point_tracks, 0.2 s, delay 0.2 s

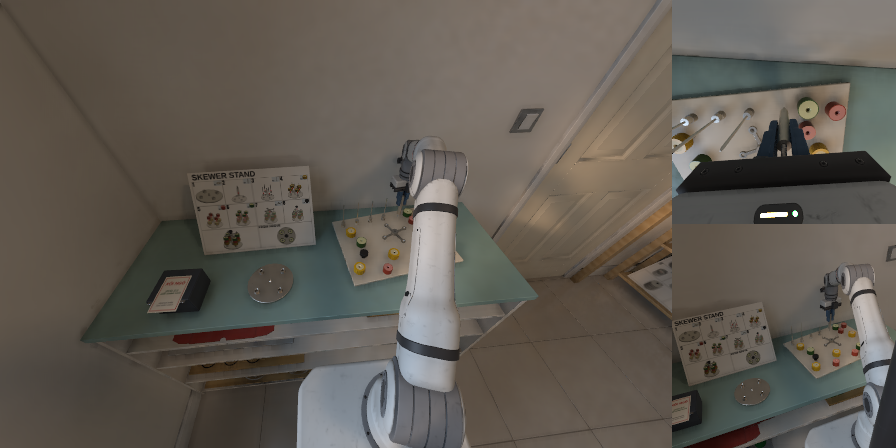R 272 -92 934, 0 73 69, 97 -17 17, 15. Base. Camera 671, 0 -72 -69
0: (406.6, 175.9, 0.851)
1: (396.4, 201.6, 0.931)
2: (404.3, 200.3, 0.937)
base: (0.000, 0.000, 0.000)

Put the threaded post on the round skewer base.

0: (396.9, 170.2, 0.794)
1: (389.0, 198.1, 0.873)
2: (393.4, 196.8, 0.879)
